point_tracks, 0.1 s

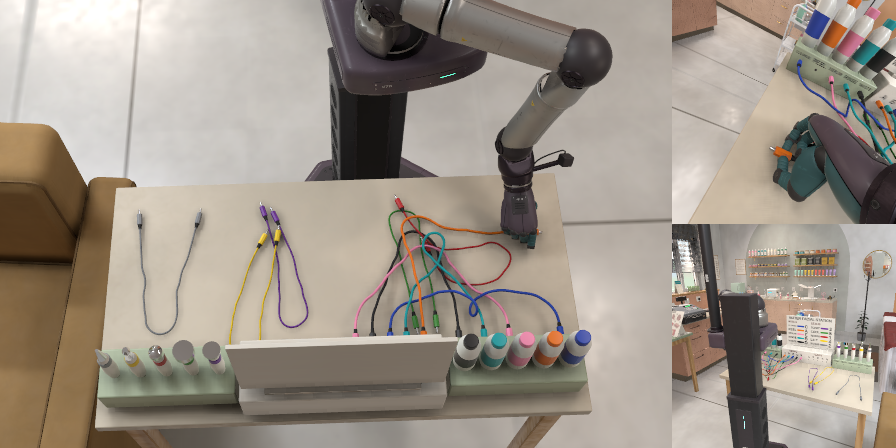R 428 24 1973, 25 45 86, -6 89 -44, 1, tips 18 35 105, 19 56 107, 7 45 63, -10 41 57, -22 41 51. Base. Camera 2581, -1 -44 -90
0: (525.4, 209.0, 1.870)
1: (528.6, 229.7, 1.978)
2: (528.9, 238.2, 1.969)
3: (0.018, 0.035, 0.105)
4: (0.019, 0.056, 0.107)
5: (0.007, 0.045, 0.063)
6: (-0.010, 0.041, 0.057)
7: (-0.022, 0.041, 0.051)
base: (0.000, 0.000, 0.000)

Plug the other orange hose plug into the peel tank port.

0: (526.2, 207.8, 1.863)
1: (529.3, 228.8, 1.971)
2: (529.6, 237.0, 1.962)
3: (0.020, 0.053, 0.095)
4: (0.023, 0.037, 0.096)
5: (0.007, 0.045, 0.062)
6: (-0.010, 0.042, 0.056)
7: (-0.022, 0.042, 0.050)
